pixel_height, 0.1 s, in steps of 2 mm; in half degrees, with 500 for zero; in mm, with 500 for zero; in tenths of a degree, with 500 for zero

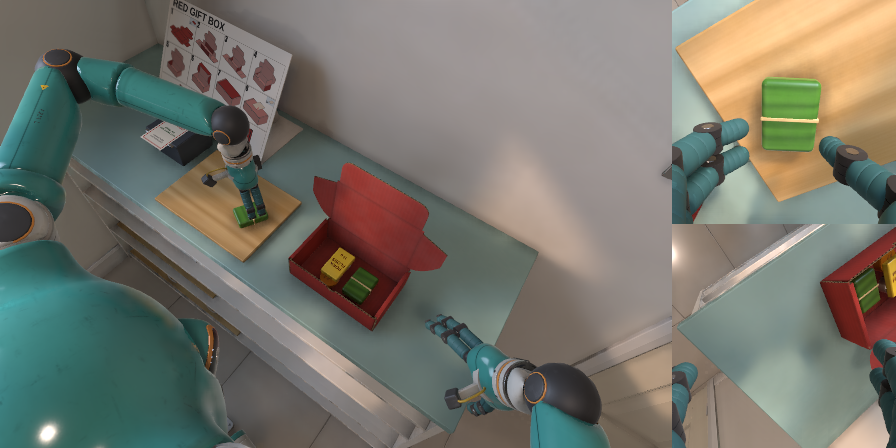R 241 657 177, -14 91 39, -41 -41 82, 126, tips 0 -75 145, 12 74 147, -12 74 147. L -153 747 568, 5 100 2, -43 0 90, 52, tips 0 35 145, 12 -34 147, -12 -34 147. Base. Camera 1645, 5 82 56, 100 -7 0

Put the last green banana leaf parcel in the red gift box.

R455364494t500500501i500500500m500500500 L250204442500500500511t500508500i500492500m500492500 B500500500
